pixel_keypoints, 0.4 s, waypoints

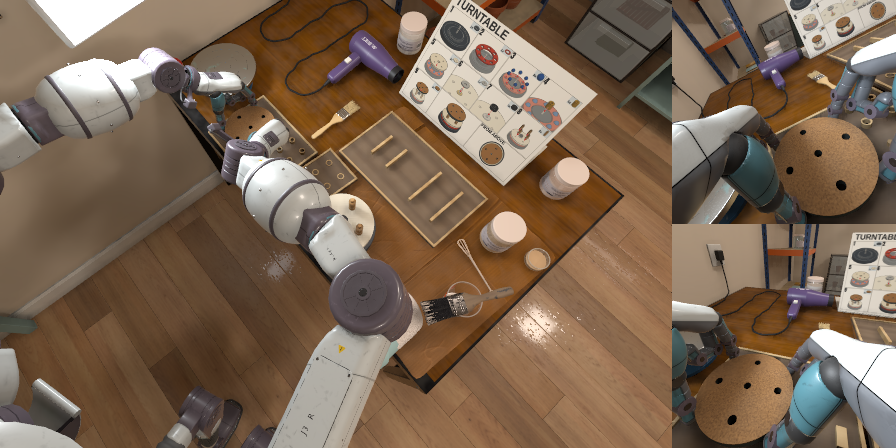R -203 -236 1056, -32 -5 95, 76 -61 22, 62, tips 19 1 154, 21 112 156, 9 53 84. L -285 -323 1088, 11 43 90, -75 62 -21, 62, tips 20 0 155, 21 -111 156, 9 -54 83. Base. Camera 1695, -1 -34 -94

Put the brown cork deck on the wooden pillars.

R434363497419383499437364496t504510501i501494501m500501496 L387286495393343497412325494t502494500i502508500m500499496 B500500500
